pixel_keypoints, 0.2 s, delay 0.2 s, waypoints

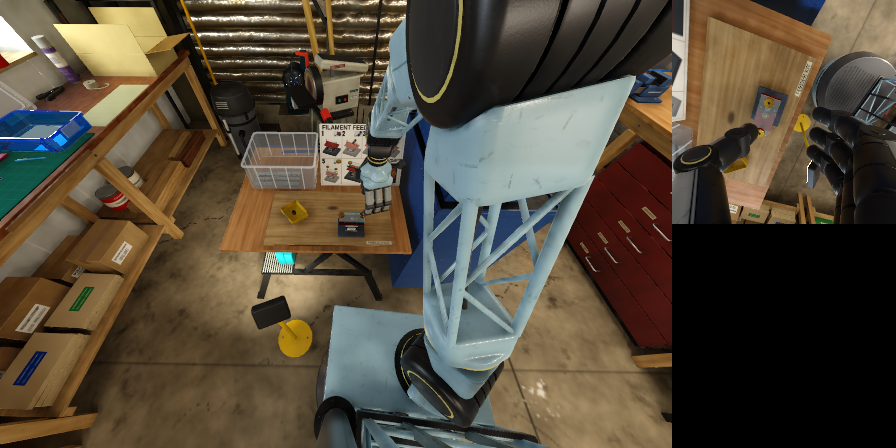R 120 -89 809, 0 56 83, 27 80 -54, 69, tips 0 -47 176, 30 45 178, 0 45 178, -30 45 178. Camera 871, 0 -57 -82

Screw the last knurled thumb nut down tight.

R540423460530447469539478459t500499500i500501500m500501500r500500500
